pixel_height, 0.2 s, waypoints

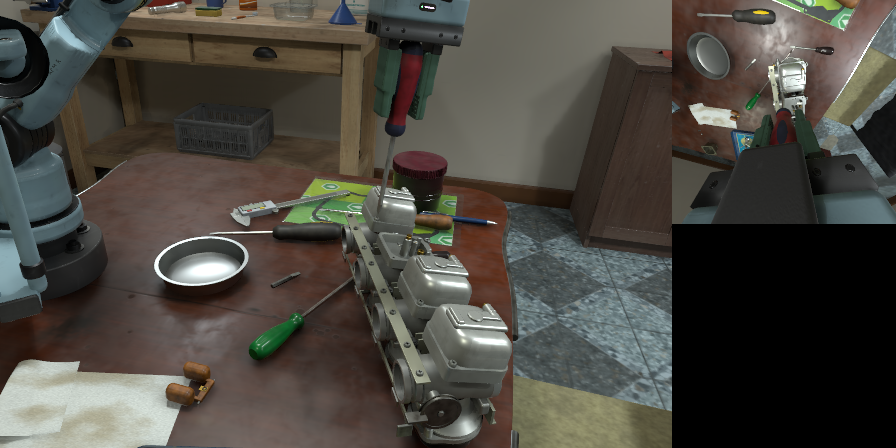R 78 159 582, -10 99 -6, 96 12 25, 32. Camera 424, 1 48 88, 100 -3 0

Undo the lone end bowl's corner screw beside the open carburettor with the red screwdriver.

R399105266493560496490
